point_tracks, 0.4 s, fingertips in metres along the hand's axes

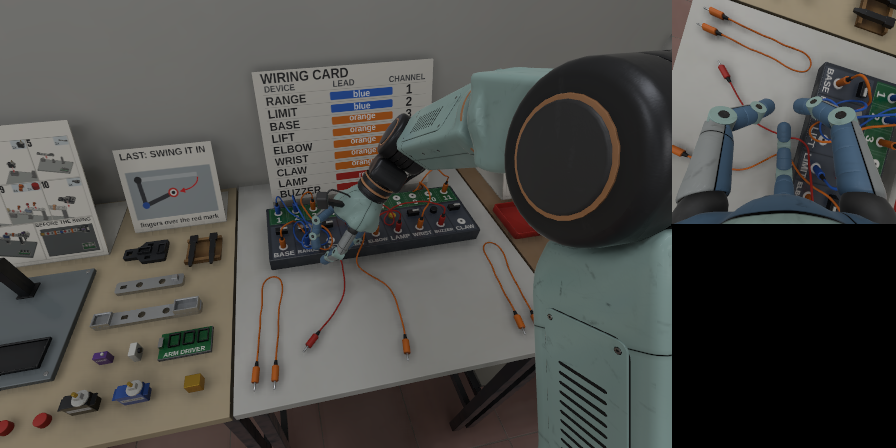R -19 52 633, -53 71 46, -2 -56 83, 26, tips 0 -21 146, 18 10 147, -19 11 147. Base. Camera 598, 0 -70 -72
0: (360.2, 204.5, 0.577)
1: (325.3, 257.5, 0.613)
2: (325.4, 242.7, 0.652)
3 thumb: (0.000, -0.021, 0.146)
4 index: (0.018, 0.010, 0.147)
5 middle: (-0.019, 0.011, 0.147)
base: (0.000, 0.000, 0.000)

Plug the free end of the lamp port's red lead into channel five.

0: (357.3, 226.2, 0.574)
1: (324.4, 285.1, 0.586)
2: (330.4, 276.0, 0.630)
3 thumb: (0.000, -0.022, 0.147)
